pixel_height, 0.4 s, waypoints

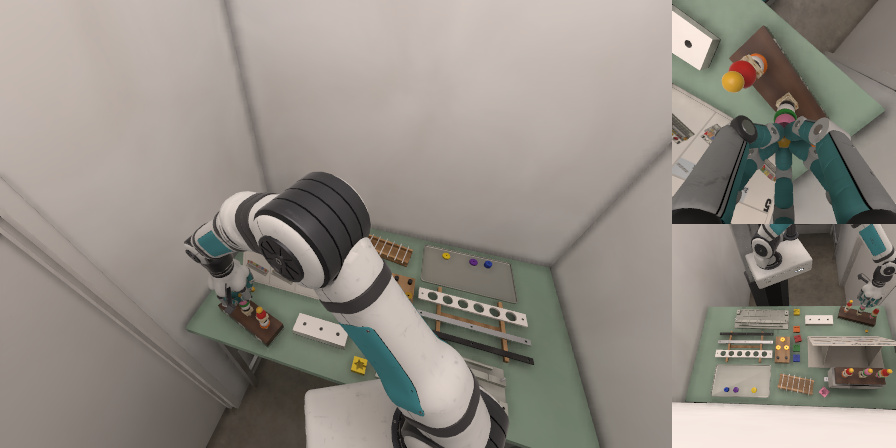R -277 717 409, 3 100 8, -82 -2 57, 10, tips 0 -13 145, 13 -4 146, 7 11 146, -8 11 146, -12 -4 145. Base. Camera 877, 0 72 70, 100 0 0

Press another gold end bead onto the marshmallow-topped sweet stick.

R239293162500500500490t500516490i476508482m488478482r514481483l523510482 B500500500
